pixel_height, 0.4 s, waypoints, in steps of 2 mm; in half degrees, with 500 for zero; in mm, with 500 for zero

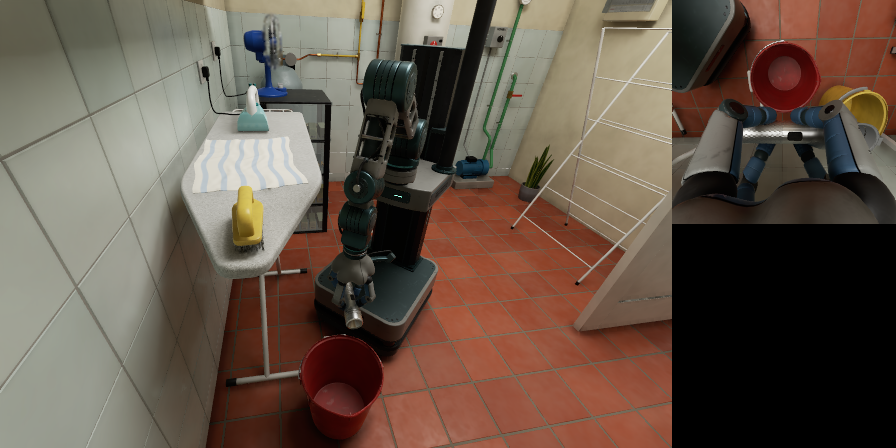R 67 624 587, 0 100 0, -59 0 -81, 39, tips 0 -27 156, 25 0 156, 0 32 157, -29 0 156. Camera 1229, 2 55 84, 100 -4 0

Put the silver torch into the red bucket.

R347320255500500500486t501515493i476500488m506475488r523500489
